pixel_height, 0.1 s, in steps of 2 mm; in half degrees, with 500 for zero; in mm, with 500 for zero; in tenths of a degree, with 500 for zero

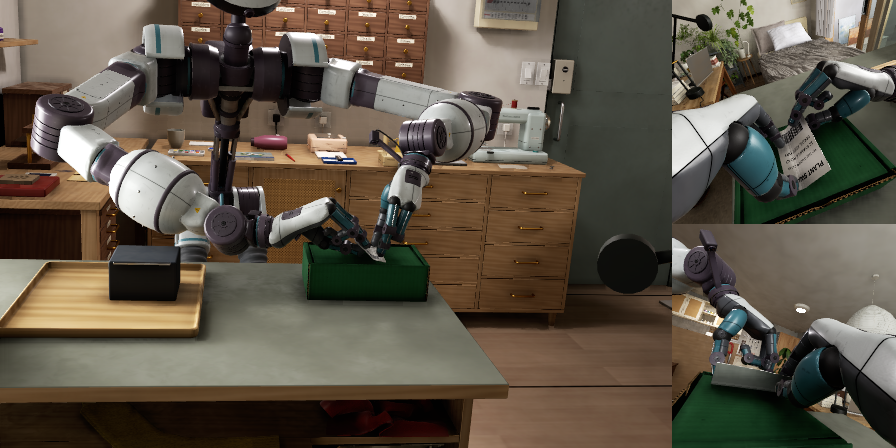R 66 399 1430, 84 53 8, 53 -80 -28, 0, tips 22 52 152, 25 67 154, 9 56 79. L 111 408 1492, -34 94 -6, -9 3 100, 31, tips 21 -22 153, 22 -93 155, 8 -55 93. Base. Camera 1361, 1 24 97, 100 -6 0

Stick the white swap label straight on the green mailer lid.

R358245481t502507498i501492497m500500500 L379243475500500500501t500500500i499499500m500500500
